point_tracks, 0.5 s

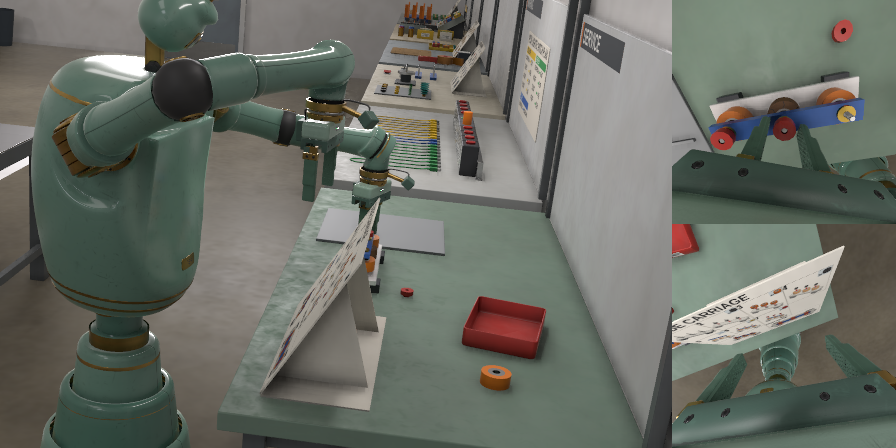R -30 -66 1624, -9 95 30, -26 26 -93, 110. L 76 16 2211, -9 95 30, -50 21 -84, 39. Base. Camera 769, 9 -95 -30
0: (323.7, 117.6, 1.589)
1: (327.6, 177.1, 1.685)
2: (306.9, 193.8, 1.564)
10: (372.1, 181.3, 2.175)
11: (361.0, 232.5, 2.187)
12: (372.5, 227.1, 2.236)
base: (0.000, 0.000, 0.000)

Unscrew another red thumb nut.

0: (323.6, 117.6, 1.589)
1: (327.5, 177.0, 1.684)
2: (306.9, 193.8, 1.564)
10: (372.1, 181.1, 2.176)
11: (363.8, 231.6, 2.194)
12: (369.6, 227.6, 2.229)
